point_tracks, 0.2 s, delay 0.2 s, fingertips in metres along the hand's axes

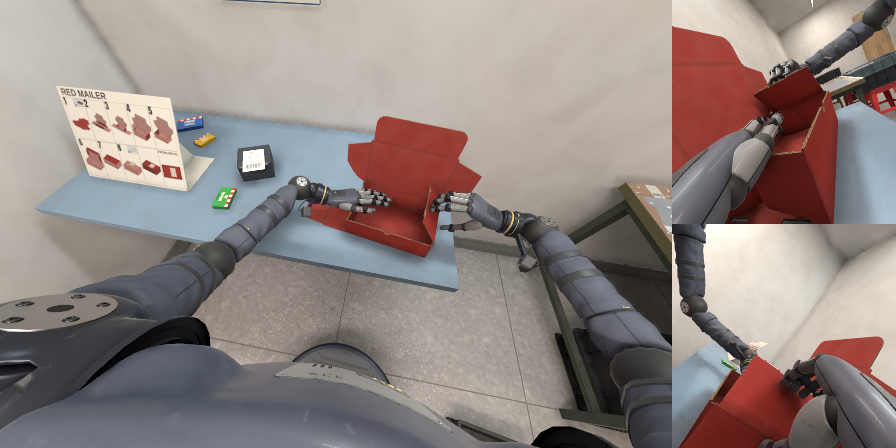R 287 -16 615, -73 11 67, -57 -64 -52, 64, tips 15 7 124, 21 86 126, 4 87 125, -12 86 122, -27 89 109. L 84 -14 728, 54 64 55, -84 39 37, 29, tips 54 -104 74, 27 -143 96, 4 -153 102, -17 -145 97, -40 -123 85. Base. Camera 1406, 0 -58 -82
0: (492.0, 210.7, 0.534)
1: (444.3, 226.9, 0.637)
2: (434.1, 206.8, 0.593)
3 thumb: (0.015, 0.007, 0.124)
4 index: (0.021, 0.086, 0.126)
5 middle: (0.004, 0.087, 0.125)
6 ring: (-0.012, 0.086, 0.122)
7 little: (-0.027, 0.089, 0.109)
10: (341.6, 192.3, 0.662)
11: (354.3, 221.6, 0.737)
12: (367.6, 215.6, 0.719)
13 thumb: (0.054, -0.104, 0.074)
14 index: (0.027, -0.143, 0.096)
15 middle: (0.004, -0.153, 0.102)
16 ring: (-0.017, -0.145, 0.097)
17 little: (-0.040, -0.123, 0.085)
base: (0.000, 0.000, 0.000)

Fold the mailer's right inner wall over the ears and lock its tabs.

0: (482.2, 206.8, 0.539)
1: (440.1, 226.6, 0.644)
2: (426.0, 207.4, 0.607)
4 index: (0.021, 0.088, 0.125)
6 ring: (-0.012, 0.087, 0.122)
10: (340.9, 194.5, 0.668)
11: (353.5, 223.6, 0.743)
12: (367.0, 217.5, 0.724)
13 thumb: (0.056, -0.103, 0.075)
15 middle: (0.004, -0.154, 0.102)
16 ring: (-0.017, -0.144, 0.098)
17 little: (-0.040, -0.122, 0.086)
